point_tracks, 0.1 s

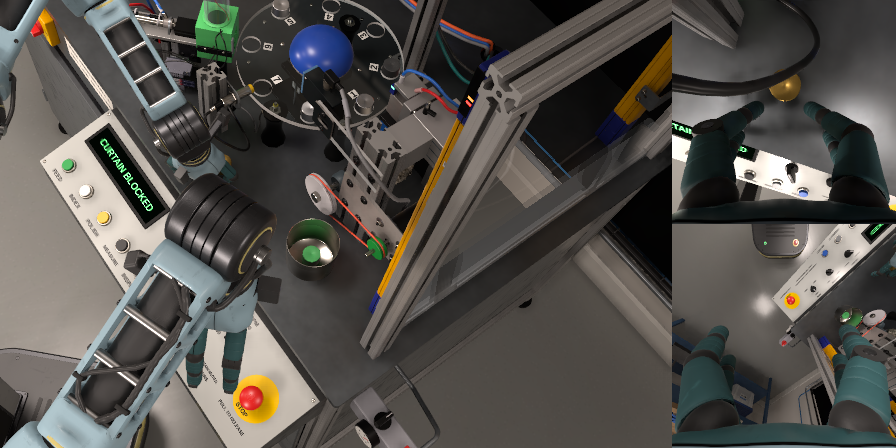R -117 102 774, -12 45 88, 14 -87 46, 112, tips 19 -66 131, 19 66 131, -19 66 131, -19 -66 131. L -229 -84 1301, 1 26 97, 84 53 -15, 40, tips 19 28 131, 19 -28 131, -19 -54 131, -19 55 131. Camera 1166, 12 -45 -89
0: (222.8, 275.4, 0.668)
1: (211.1, 379.3, 0.743)
2: (237.5, 263.4, 0.805)
3: (0.019, -0.066, 0.131)
4: (0.019, 0.066, 0.131)
5: (-0.019, 0.066, 0.131)
6: (-0.019, -0.066, 0.131)
10: (193.8, 152.6, 1.186)
11: (220.8, 185.0, 1.297)
12: (193.5, 167.6, 1.306)
13: (0.019, 0.028, 0.131)
14: (0.019, -0.028, 0.131)
15: (-0.019, -0.054, 0.131)
16: (-0.019, 0.055, 0.131)

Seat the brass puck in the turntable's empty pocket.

0: (222.6, 275.4, 0.668)
1: (211.1, 379.2, 0.744)
2: (237.5, 263.3, 0.805)
10: (196.5, 150.6, 1.190)
11: (223.2, 183.0, 1.301)
12: (196.0, 165.7, 1.311)
13: (0.019, 0.027, 0.132)
14: (0.019, -0.029, 0.131)
